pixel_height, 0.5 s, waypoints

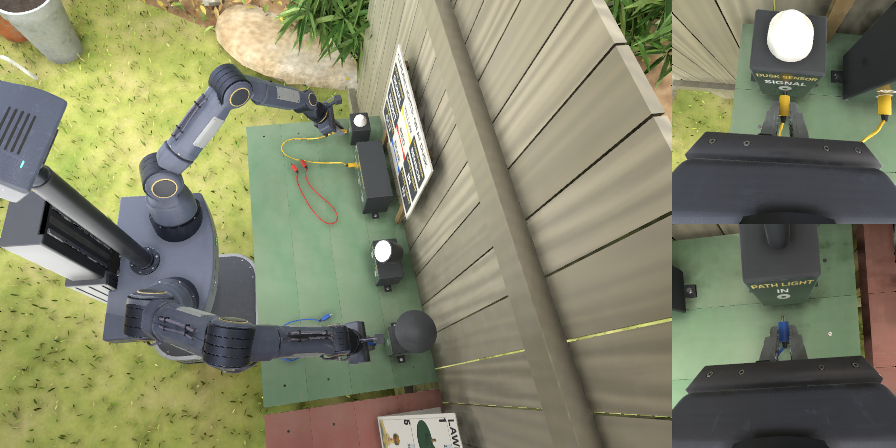R 161 1263 140, 50 86 6, 14 -1 -99, 14. L 77 1265 912, 60 80 8, 13 0 -99, 14. Base. Camera 1315, 4 92 39, 100 -5 0

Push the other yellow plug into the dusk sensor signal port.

R369343052500500500486 L342129052500500500486 B500500500
